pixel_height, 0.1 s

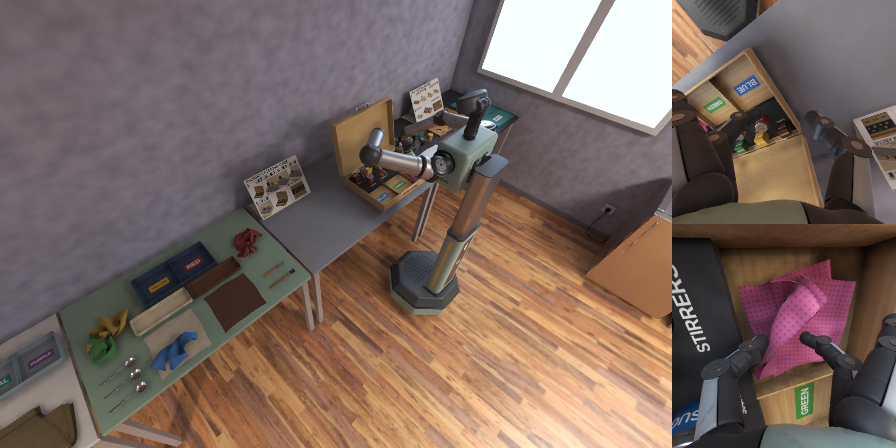R 569 1565 1913, 28 95 -16, 64 -31 -71, 36, tips 0 -27 145, 23 102 129, 0 26 147, -23 102 130. L 199 1276 1493, -1 100 8, -99 0 -15, 49, tips 0 34 145, 23 -102 129, 0 -33 147, -23 -103 129. Base. Camera 1618, -1 76 65, 100 1 0

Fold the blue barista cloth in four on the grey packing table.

R410166060500500500504t500498500i500500500m500501500r500501499 L369174342500500500501t500500500i500500500m500500500r500500500 B500500500
